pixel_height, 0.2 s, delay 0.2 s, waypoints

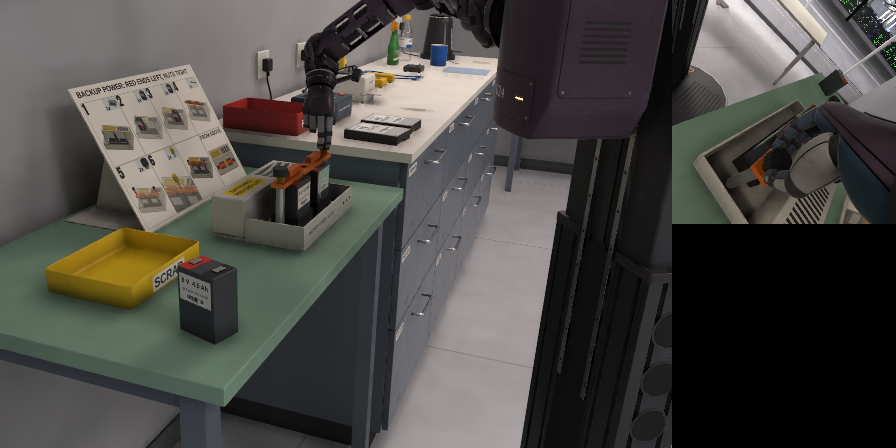R -12 337 1382, 0 100 0, -1 0 -100, 20, tips 13 23 104, 20 55 105, 5 56 105, -8 35 47, -18 35 43. Base. Camera 484, 1 35 94, 100 -4 0

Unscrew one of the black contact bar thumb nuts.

R323141146500526500505t500496500i500503500m500503500r500499500l500499501 B500499500
